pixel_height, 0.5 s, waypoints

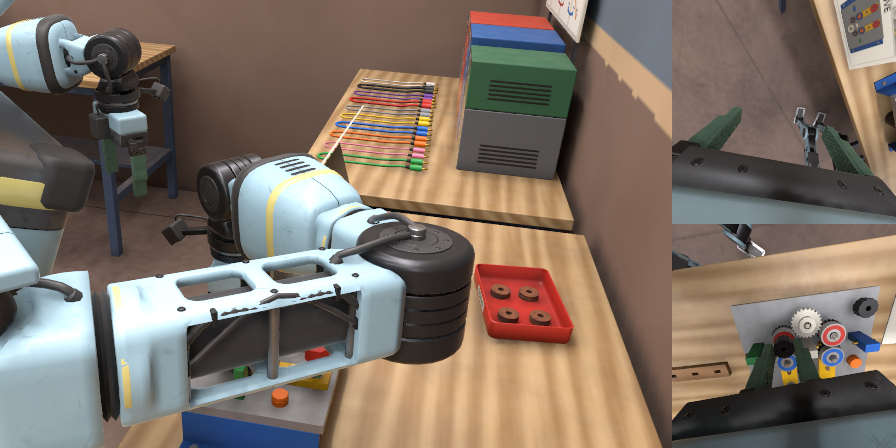R -101 521 711, 0 100 0, 7 0 100, 27. L -334 446 1033, 0 100 0, 62 0 -78, 110. Base. Camera 654, 2 45 89, 100 -6 0

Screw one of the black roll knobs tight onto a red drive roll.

R237331132500627500473 B500500500
